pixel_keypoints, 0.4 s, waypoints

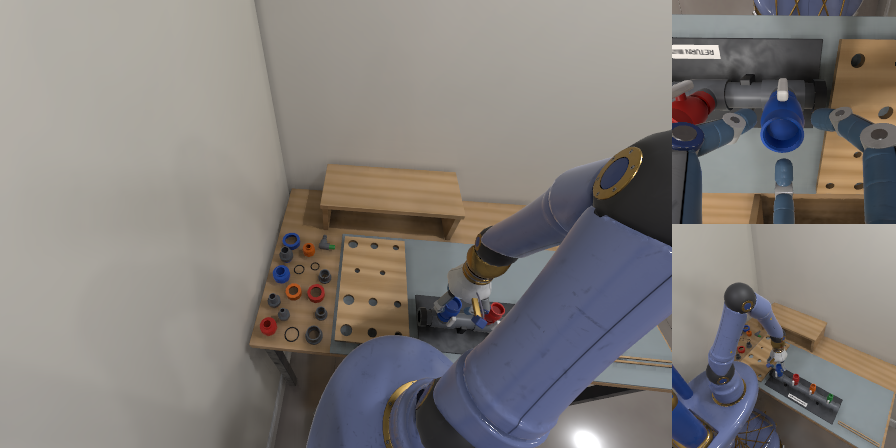R 291 192 719, 0 61 79, -82 -46 36, 56, tips 0 -36 147, 31 18 147, -31 18 147. Base. Camera 843, 0 -62 -79

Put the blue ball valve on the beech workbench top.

R630585516627628516602606512t500500500i500500500m500500500 B500500500
